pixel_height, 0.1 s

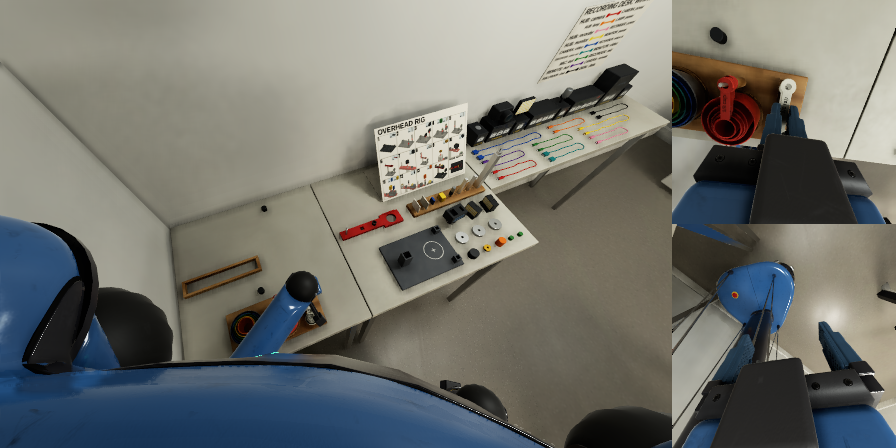R 230 753 -23, 0 100 0, 98 0 -21, 94. L -102 825 264, -10 96 24, 92 0 38, 12. Base. Head 12 58. Camera 927, 0 85 53, 100 0 0

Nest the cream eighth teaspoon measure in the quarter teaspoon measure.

R435405174 L303294098500500500496 B500500500
